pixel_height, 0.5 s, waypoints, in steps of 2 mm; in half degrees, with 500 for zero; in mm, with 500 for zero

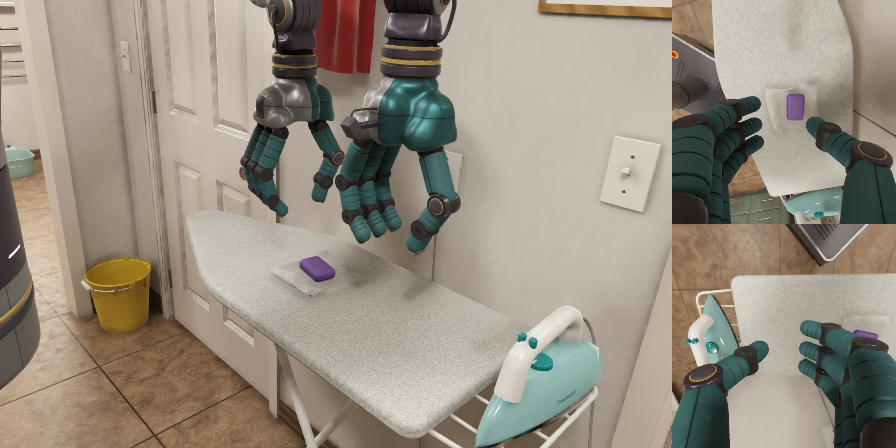R 108 326 776, 0 100 0, -68 0 74, 50, tips 0 -40 232, 37 38 235, 0 38 234, -37 38 234. L -67 366 1035, 2 100 1, 87 -2 50, 72, tips 0 52 232, 37 -49 235, 0 -49 235, -37 -49 235. Camera 1427, 1 38 92, 100 -4 0

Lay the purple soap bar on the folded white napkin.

R397228550500500500501t500500500i500499500m500500500r500499500 L294191532499499502501t500500500i500500500m500500500r500500500
